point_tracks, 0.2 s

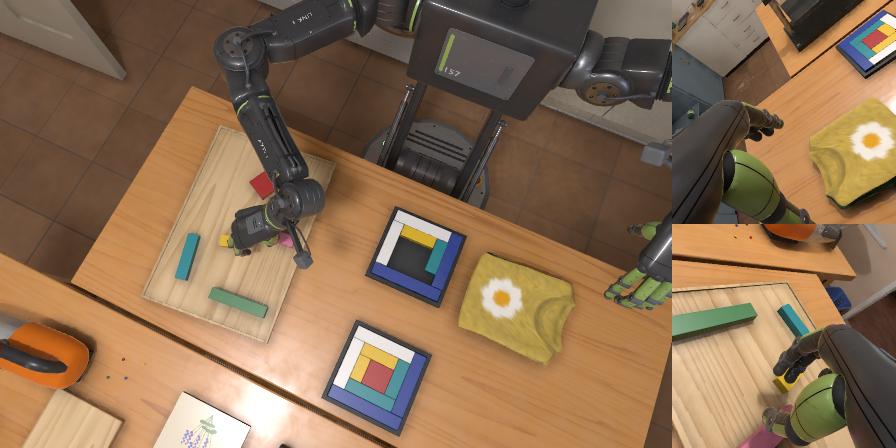R -165 45 961, -3 27 96, -97 21 -9, 33, tips 15 23 124, 23 70 125, 6 71 126, -10 40 66, -21 39 59. L 461 61 728, 1 26 97, 41 -88 24, 96, tips 15 12 123, 21 -106 124, 4 -106 125, -13 -107 122, -28 -104 102. Base. Camera 1014, -1 -26 -96
0: (248.5, 230.2, 0.845)
1: (269.3, 241.9, 0.963)
2: (244.5, 247.3, 0.958)
3: (0.015, 0.023, 0.124)
4: (0.023, 0.070, 0.125)
5: (0.006, 0.071, 0.126)
6: (-0.010, 0.040, 0.066)
7: (-0.021, 0.039, 0.059)
10: (677.4, 245.0, 0.613)
11: (632.8, 229.1, 0.742)
12: (613.7, 294.4, 0.715)
13: (0.015, 0.012, 0.123)
14: (0.021, -0.106, 0.124)
15: (0.004, -0.106, 0.125)
16: (-0.013, -0.107, 0.122)
17: (-0.028, -0.104, 0.102)
base: (0.000, 0.000, 0.000)

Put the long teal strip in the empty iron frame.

0: (227.4, 231.4, 0.845)
1: (250.3, 244.5, 0.962)
2: (225.2, 247.3, 0.958)
3: (0.015, 0.022, 0.124)
5: (0.007, 0.071, 0.125)
6: (-0.010, 0.040, 0.065)
7: (-0.022, 0.039, 0.059)
10: (677.2, 245.1, 0.613)
11: (632.7, 229.2, 0.742)
12: (613.7, 294.4, 0.715)
